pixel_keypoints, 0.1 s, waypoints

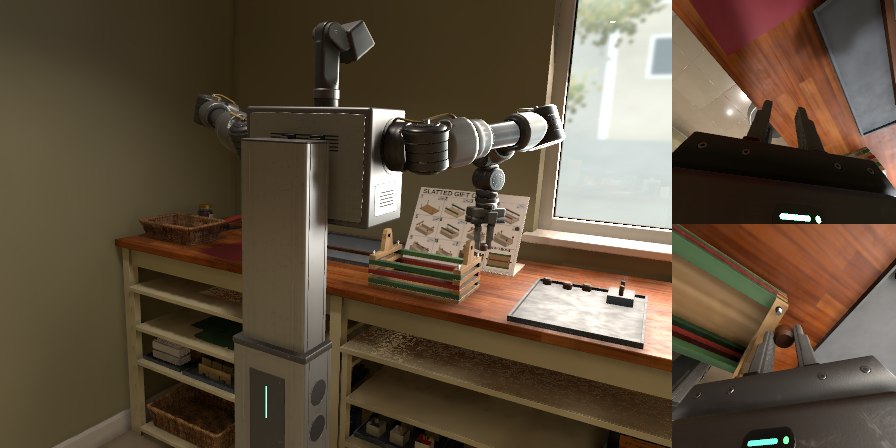R 460 67 1639, -3 98 19, 97 -2 22, 26. L -216 -69 1909, -3 98 19, 98 -2 22, 33. Base. Camera 515, 3 -98 -19

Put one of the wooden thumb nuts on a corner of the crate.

R644474512638530514645530510 L440421500447470500433470500 B500500500
